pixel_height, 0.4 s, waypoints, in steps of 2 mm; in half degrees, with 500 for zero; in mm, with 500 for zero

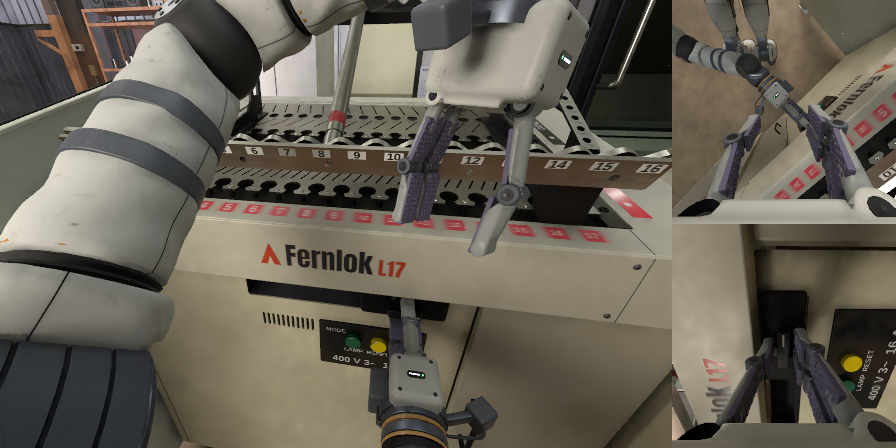R 105 320 304, 17 0 98, 0 100 0, 25. L 97 111 220, -15 98 -11, -58 0 82, 59. Camera 1060, 0 47 88, 100 0 0

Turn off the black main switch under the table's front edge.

R405316370500500499483
